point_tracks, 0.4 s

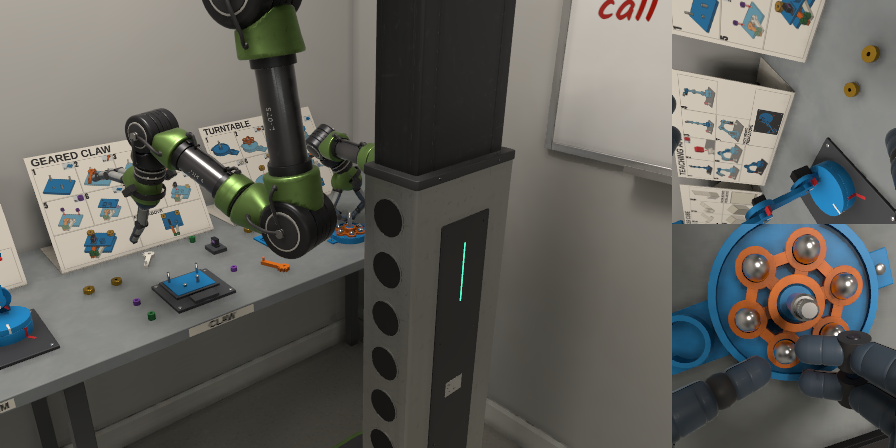R 34 -12 1695, 3 98 19, -90 11 -41, 14, tips 0 -16 130, 12 15 131, -12 15 131. L -460 -37 1265, -68 33 66, 47 88 3, 126, tips 0 75 145, 12 -74 147, -12 -74 147. Base. Camera 692, -1 -92 -39
0: (345.7, 176.7, 1.672)
1: (352.3, 218.2, 1.702)
2: (341.6, 219.6, 1.688)
3: (0.000, -0.016, 0.130)
4: (0.012, 0.015, 0.131)
5: (-0.012, 0.015, 0.131)
10: (143.8, 184.2, 1.186)
11: (133.8, 236.1, 1.267)
12: (100.8, 174.9, 1.262)
13: (0.000, 0.075, 0.145)
14: (0.012, -0.074, 0.147)
15: (-0.012, -0.074, 0.147)
base: (0.000, 0.000, 0.000)

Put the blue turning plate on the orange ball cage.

0: (350.3, 160.6, 1.696)
1: (356.6, 201.1, 1.734)
2: (346.9, 202.8, 1.717)
4: (0.012, 0.014, 0.131)
